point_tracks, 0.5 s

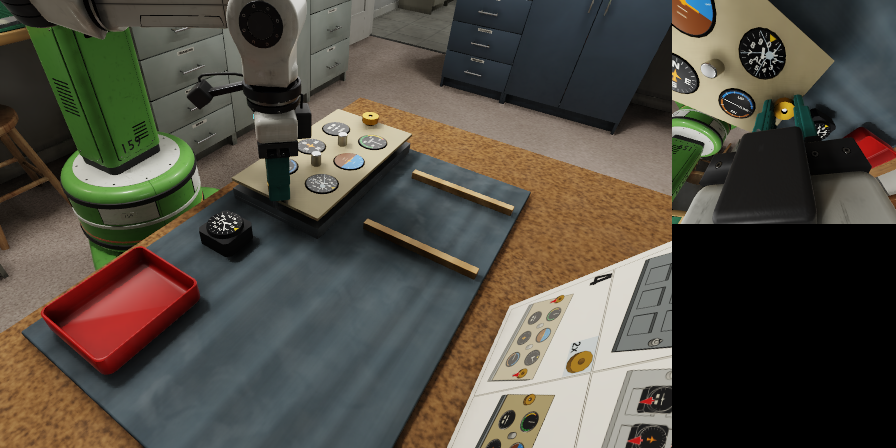R -83 -57 604, -4 75 66, 20 65 -73, 29. Camera 421, 4 -75 -66
0: (272.4, 104.1, 0.525)
1: (275.6, 173.3, 0.622)
2: (278.9, 193.0, 0.586)

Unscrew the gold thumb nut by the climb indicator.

0: (272.0, 103.5, 0.525)
1: (265.8, 176.6, 0.613)
2: (288.8, 188.6, 0.593)
